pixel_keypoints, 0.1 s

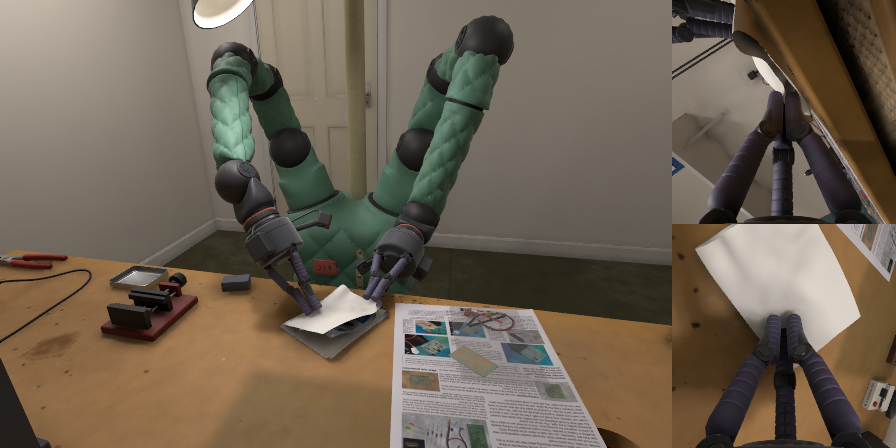R -38 131 609, 53 83 -16, 52 -48 -71, 7. L 61 119 625, -47 55 -69, 21 83 52, 3. Camera 1120, -4 -93 -36

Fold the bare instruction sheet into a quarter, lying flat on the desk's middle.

R438528502471626505481616499 L562536496537612502534587489
